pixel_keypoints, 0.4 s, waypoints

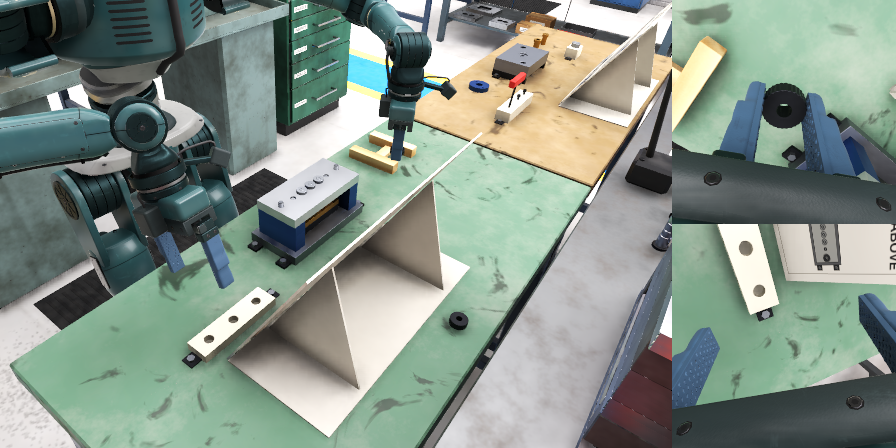R -188 62 699, 23 87 44, 76 12 -64, 104. L 126 -153 1058, -4 78 63, -16 62 -77, 28. Base. Camera 644, 5 -77 -63

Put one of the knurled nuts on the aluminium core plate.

R329449500 L526299440521391447522378440
